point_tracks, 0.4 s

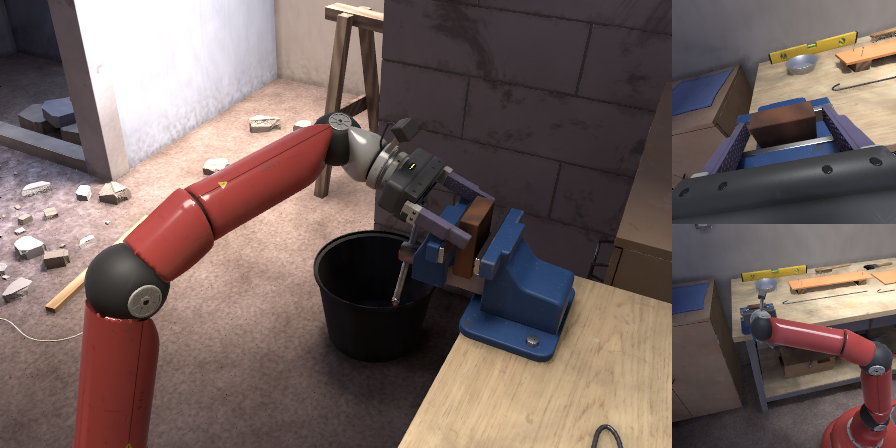R 187 -7 902, 83 51 -20, -48 49 -73, 93. Camera 1518, 1 -83 -56
0: (396.8, 174.2, 0.926)
1: (484.9, 198.7, 0.943)
2: (457.8, 239.2, 0.860)

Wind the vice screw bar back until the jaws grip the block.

0: (366.4, 157.2, 0.939)
1: (453.8, 181.5, 0.957)
2: (424.2, 219.9, 0.874)
